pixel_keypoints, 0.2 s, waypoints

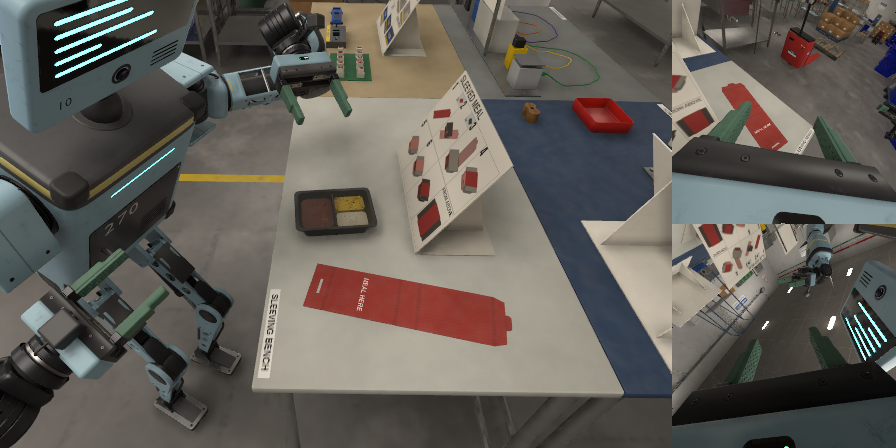R -262 70 542, 63 -69 37, -77 -61 17, 68. L -23 -203 745, 41 87 -28, -86 26 -44, 88. Base. Camera 1593, 1 -71 -70

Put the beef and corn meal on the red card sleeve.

R260668562348586560303535525 L473261501474343507518335510
